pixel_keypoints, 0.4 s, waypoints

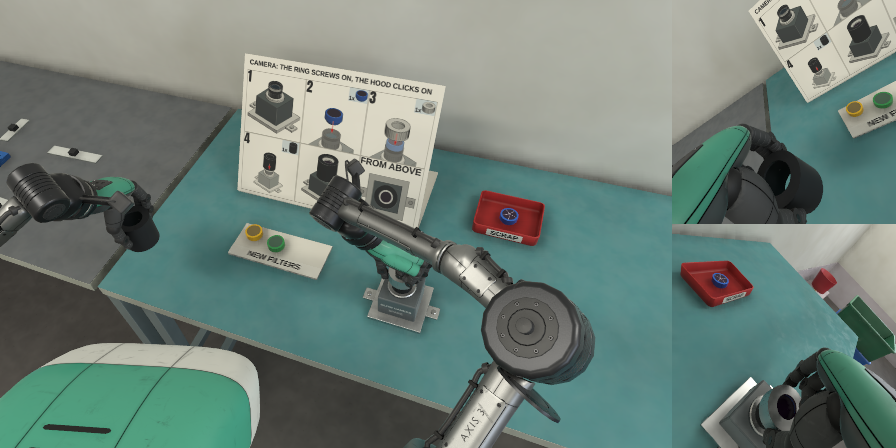R 117 86 883, 6 63 77, 99 4 -11, 28, tips 15 17 124, 15 74 125, 6 45 63, -10 43 56, -22 42 51. L -351 6 892, 6 64 76, -18 76 -62, 49, tips 15 -13 124, 23 -78 126, 6 -77 126, -10 -43 56, -22 -42 51. Camera 1636, -6 -64 -77

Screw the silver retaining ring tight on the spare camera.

R569509500549573500582575499t501492500i500509500m500499503r500499502l500499501 L273431499294521505306485495t504458487i498523495m500519494r500501500l500500500
